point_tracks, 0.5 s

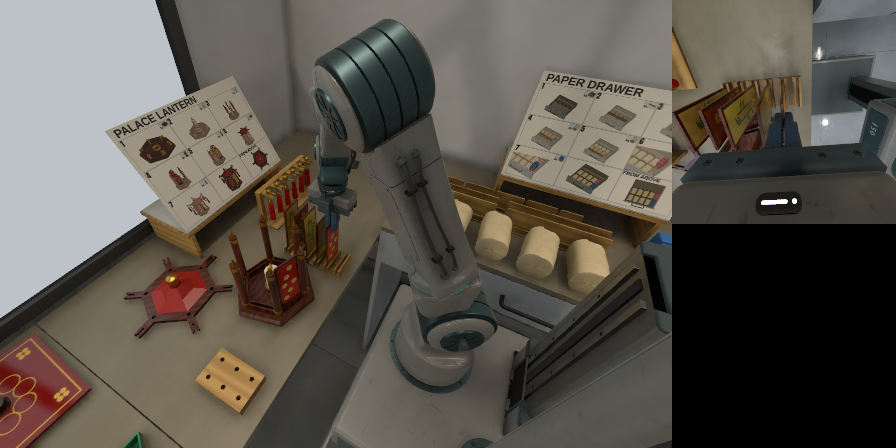R -9 4 810, -1 72 70, 87 35 -34, 3. Base. Camera 1525, 1 -72 -70
0: (331.7, 187.8, 0.726)
1: (327.6, 222.9, 0.814)
2: (335.2, 226.0, 0.806)
base: (0.000, 0.000, 0.000)

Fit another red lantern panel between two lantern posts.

0: (331.2, 179.1, 0.709)
1: (327.6, 216.2, 0.796)
2: (334.4, 218.9, 0.789)
